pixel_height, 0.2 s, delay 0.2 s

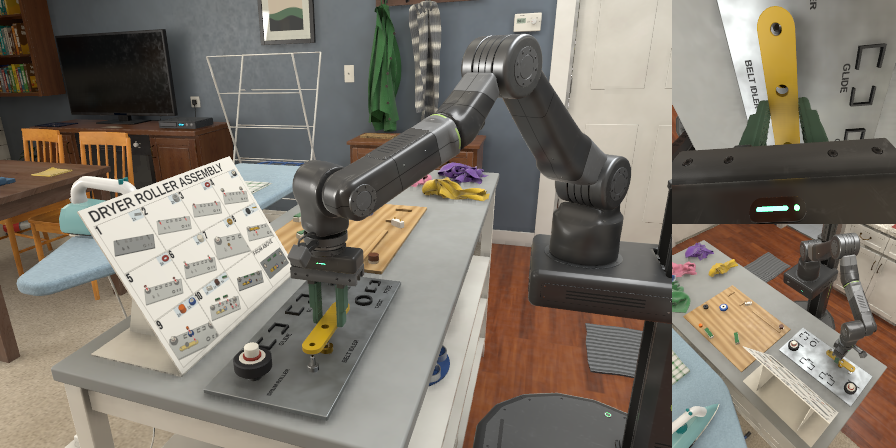R -27 421 745, 0 100 0, -94 0 34, 31. Base. Camera 484, -1 33 94, 100 4 0

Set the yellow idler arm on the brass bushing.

R328317060500500500490 B500500500
